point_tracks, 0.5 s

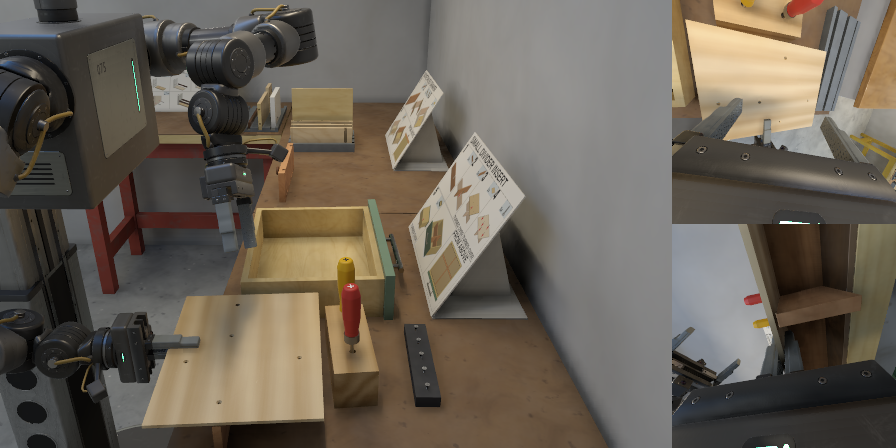R -238 203 936, 100 -2 4, 0 91 42, 5. L -152 29 900, 17 99 0, -9 1 -100, 110. Base. Camera 1469, 0 -91 -42
0: (118.3, 347.2, 0.931)
1: (190.7, 339.1, 0.931)
2: (192.4, 351.3, 0.941)
10: (227.2, 167.3, 0.901)
11: (228.6, 243.3, 0.836)
12: (249.6, 239.7, 0.965)
base: (0.000, 0.000, 0.000)

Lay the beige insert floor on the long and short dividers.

0: (120.0, 346.5, 0.934)
1: (192.2, 339.4, 0.933)
2: (193.6, 349.3, 0.941)
10: (227.2, 167.3, 0.901)
11: (228.6, 243.3, 0.835)
12: (249.6, 239.7, 0.965)
